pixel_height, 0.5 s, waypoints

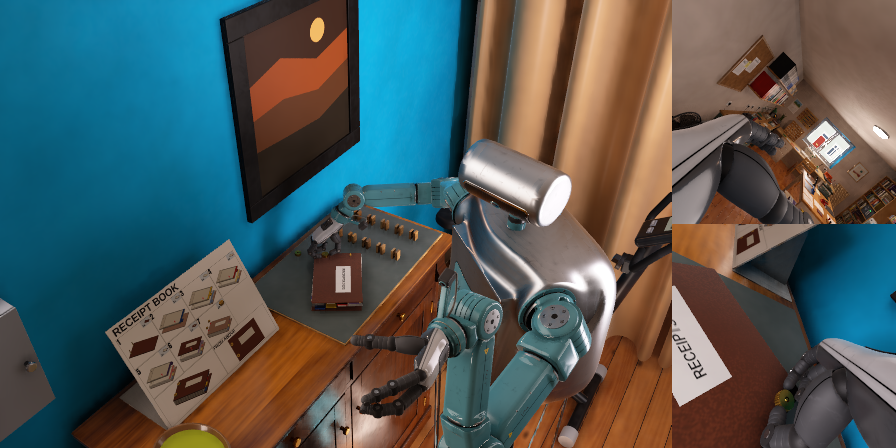R -74 1297 1601, 1 100 1, -96 1 -29, 13, tips 17 27 106, 18 67 108, 6 44 73. L 17 728 636, -99 0 -11, -11 0 99, 96, tips 15 12 123, 21 -106 124, 4 -106 125. Base. Camera 1339, -2 59 81, 100 3 0

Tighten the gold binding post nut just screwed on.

R323256043499385501501t500500500i500500500m500500500 L363369611500500500500 B500500500
